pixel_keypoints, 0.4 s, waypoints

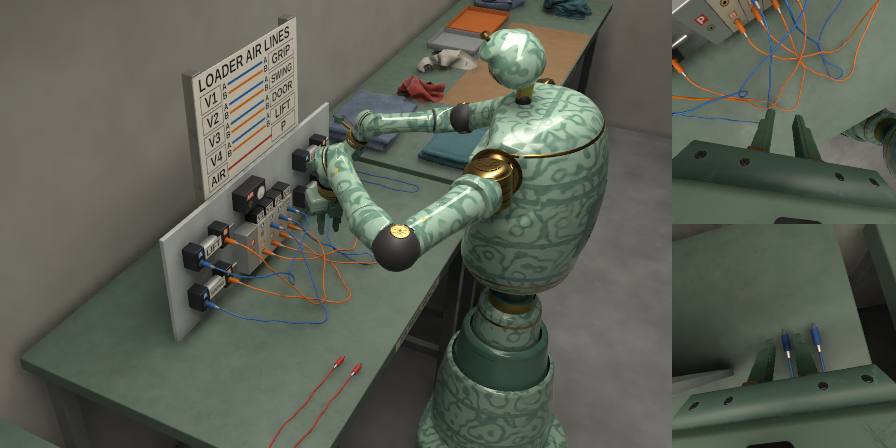R -8 -193 2385, -53 53 66, 42 -51 75, 26. L -19 8 1769, -7 69 72, 95 -18 26, 26. Base. Camera 1234, 1 -82 -57

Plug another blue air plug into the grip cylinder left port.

R517386506494423506500413505 L494450500 B500500500
